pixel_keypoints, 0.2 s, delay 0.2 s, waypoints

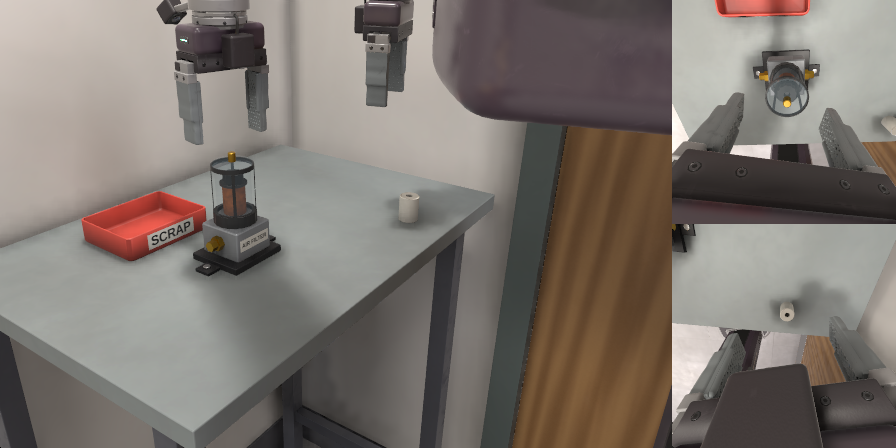R 73 -194 883, -1 91 41, 31 -39 87, 94. L -136 -122 760, -1 91 41, 74 -27 61, 82. Base. Camera 389, 1 -91 -42

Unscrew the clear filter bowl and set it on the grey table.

R552169501538312502558289502 L392285538
